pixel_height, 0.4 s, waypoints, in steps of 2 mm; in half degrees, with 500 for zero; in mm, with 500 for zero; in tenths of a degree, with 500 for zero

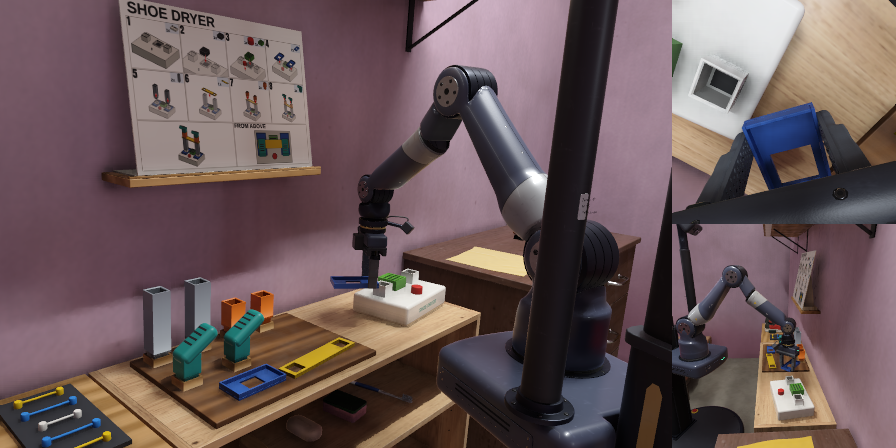R 101 396 1269, -1 100 0, 18 0 -98, 57. Base. Camera 1227, 1 20 98, 100 -5 0

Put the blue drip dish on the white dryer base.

R402265420500552499490
